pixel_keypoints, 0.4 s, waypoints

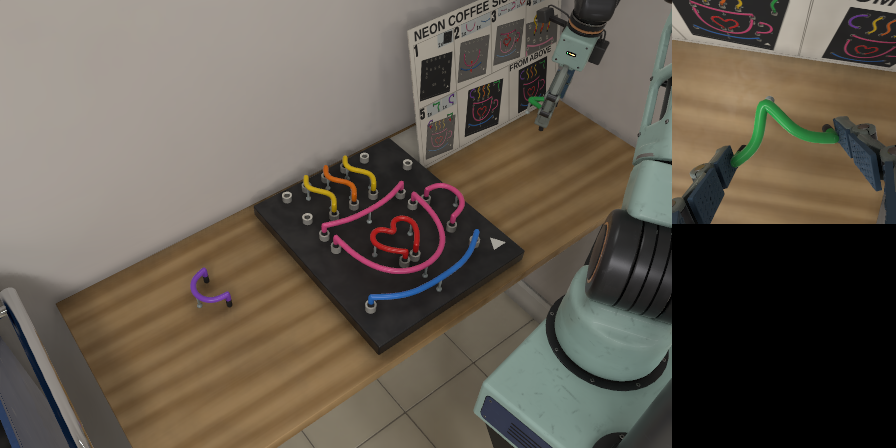R 439 -243 1309, -7 62 78, 51 -65 57, 98. Base. Camera 1695, 0 -67 -75

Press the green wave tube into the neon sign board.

R685289437645377453689347434 B500500500
